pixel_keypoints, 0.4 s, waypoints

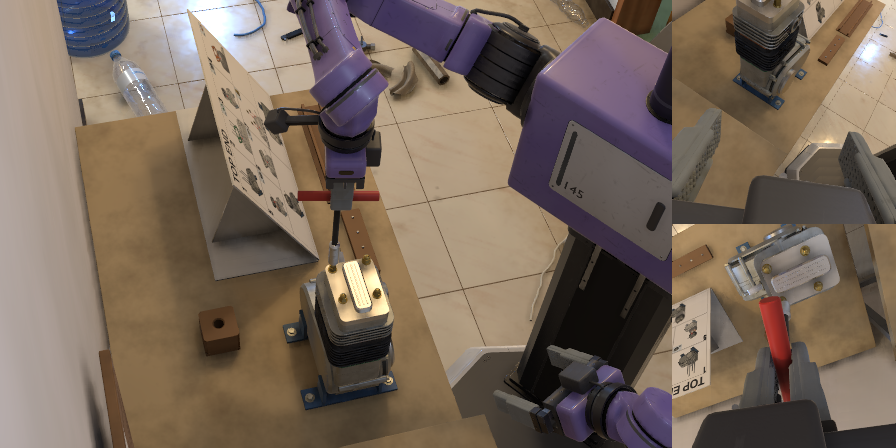R 7 -39 1425, -4 59 81, 3 81 -59, 13. L 257 204 1392, -56 -15 82, 75 -51 42, 94. Base. Camera 1592, 5 -59 -80

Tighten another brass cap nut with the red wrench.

R513410480505484479512509482 L762770500721695500663768500 B500500500
